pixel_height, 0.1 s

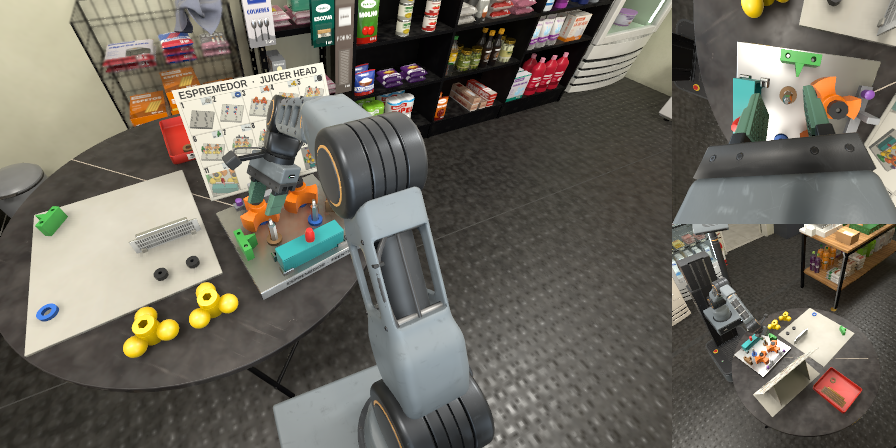R -154 499 500, -33 87 -37, -77 -2 64, 45. Base. Head -20 49. Camera 665, 0 75 66, 100 0 0

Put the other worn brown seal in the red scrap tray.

R264204159493529507500
